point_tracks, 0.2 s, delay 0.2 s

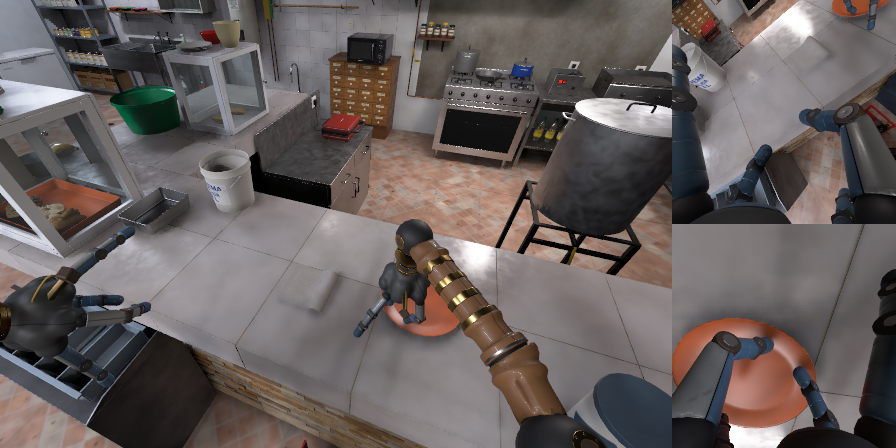R 179 244 854, 1 76 65, -55 -54 64, 48, tips 0 -34 179, 146 0 157, 0 33 179, -146 0 157. L -422 162 603, 38 10 92, 92 6 -39, 63, tips 0 43 179, 146 0 157, 0 -40 179, -145 0 159. Camera 771, -1 -76 -65
0: (403.3, 281.9, 0.776)
1: (406.0, 317.1, 0.832)
2: (389.7, 300.1, 0.875)
3: (0.000, -0.034, 0.179)
4: (0.146, 0.000, 0.157)
5: (0.000, 0.033, 0.179)
6: (-0.146, 0.000, 0.157)
10: (51.1, 313.8, 0.492)
11: (139.4, 306.7, 0.587)
12: (112.7, 299.8, 0.619)
13: (0.000, 0.043, 0.179)
14: (0.146, 0.000, 0.157)
15: (0.000, -0.040, 0.179)
16: (-0.145, 0.000, 0.159)

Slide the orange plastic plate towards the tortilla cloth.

0: (382.6, 294.3, 0.747)
1: (386.6, 330.3, 0.803)
2: (370.6, 312.0, 0.846)
5: (0.000, 0.034, 0.179)
10: (60.9, 316.3, 0.502)
11: (147.2, 304.0, 0.589)
12: (127.2, 293.3, 0.624)
13: (0.000, 0.040, 0.179)
14: (0.146, 0.000, 0.158)
16: (-0.146, 0.000, 0.158)
